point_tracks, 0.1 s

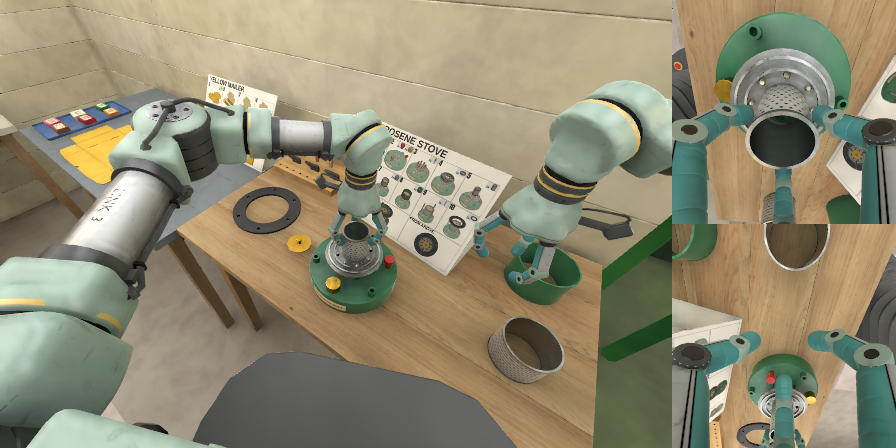R 296 59 468, 0 69 72, -84 39 -37, 52, tips 0 -34 147, 29 17 146, -30 17 146. L 46 22 625, 0 70 72, -2 -72 70, 63, tips 0 38 147, 34 -21 146, -34 -21 146. Base. Camera 638, 0 -69 -72
0: (543.6, 205.9, 0.381)
1: (517.1, 248.3, 0.481)
2: (492.1, 266.2, 0.454)
3: (0.000, -0.034, 0.147)
4: (0.029, 0.017, 0.146)
5: (-0.030, 0.017, 0.146)
10: (358.3, 192.1, 0.539)
11: (353.8, 219.8, 0.654)
12: (356.2, 246.3, 0.596)
13: (0.000, 0.038, 0.147)
14: (0.034, -0.021, 0.146)
15: (-0.034, -0.021, 0.146)
base: (0.000, 0.000, 0.000)

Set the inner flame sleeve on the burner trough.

0: (543.5, 205.9, 0.381)
1: (517.0, 248.4, 0.481)
2: (492.0, 266.2, 0.454)
5: (-0.029, 0.017, 0.146)
10: (358.2, 186.8, 0.529)
11: (353.5, 213.8, 0.648)
12: (356.4, 244.8, 0.581)
13: (0.000, 0.046, 0.147)
14: (0.041, -0.024, 0.147)
15: (-0.040, -0.024, 0.146)
